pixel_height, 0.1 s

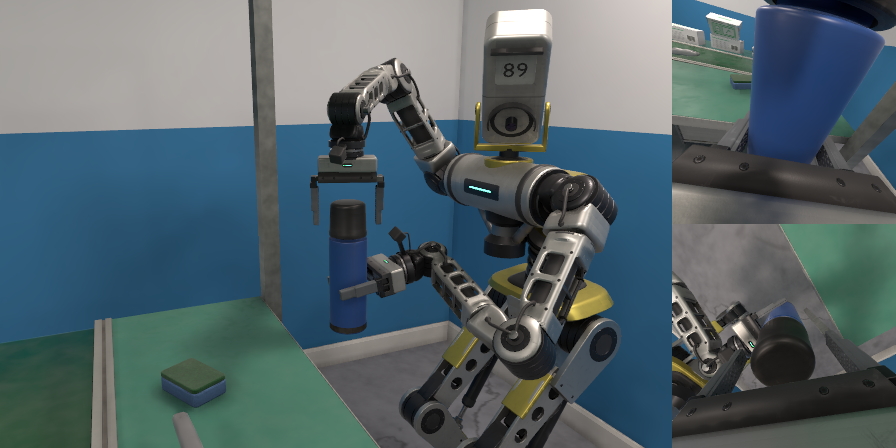R 20 239 1017, 0 100 0, -100 0 -1, 110. L 5 381 1014, -94 18 -29, -30 0 95, 73. Camera 476, 0 24 97, 100 1 0

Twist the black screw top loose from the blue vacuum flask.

R347217237500499500460 L339285096500500500490
